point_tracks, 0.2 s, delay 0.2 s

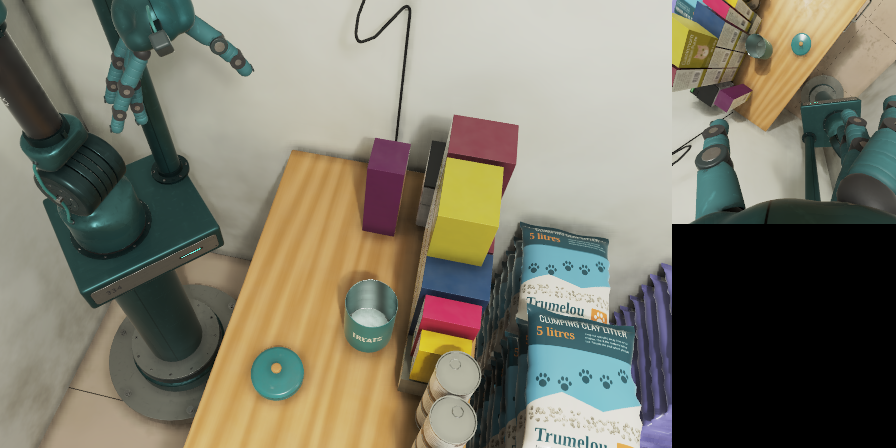R -193 -181 740, 20 62 76, -91 41 -10, 126, tips 0 -76 144, 35 102 129, 12 74 147, -12 74 147, -35 102 129. Camera 1157, 1 -56 -83
0: (147.2, 1.8, 0.649)
1: (239.9, 64.3, 0.747)
2: (136.3, 107.2, 0.733)
3: (0.000, -0.076, 0.144)
4: (0.035, 0.102, 0.129)
5: (0.012, 0.074, 0.147)
6: (-0.012, 0.074, 0.147)
7: (-0.035, 0.102, 0.129)

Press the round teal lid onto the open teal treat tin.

0: (161.5, 44.5, 0.686)
1: (249.2, 96.2, 0.784)
2: (154.3, 145.7, 0.763)
3: (0.000, -0.076, 0.145)
